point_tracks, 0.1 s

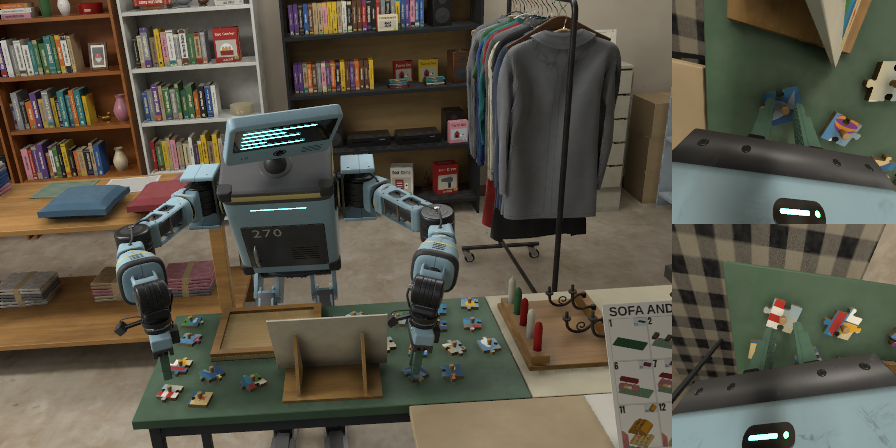R -415 359 1561, 6 92 38, -36 -34 87, 26. L 195 350 1583, -10 92 38, -1 -38 93, 26. Base. Camera 962, -6 -92 -38
0: (157.1, 327.6, 1.515)
1: (166.5, 375.0, 1.541)
2: (164.1, 364.9, 1.581)
10: (421.1, 322.4, 1.538)
11: (412.4, 358.8, 1.605)
12: (414.8, 369.7, 1.562)
base: (0.000, 0.000, 0.000)

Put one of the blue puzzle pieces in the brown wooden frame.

0: (156.9, 327.6, 1.515)
1: (166.4, 375.0, 1.541)
2: (164.0, 364.8, 1.581)
10: (421.1, 325.3, 1.542)
11: (412.5, 361.5, 1.608)
12: (414.8, 372.5, 1.565)
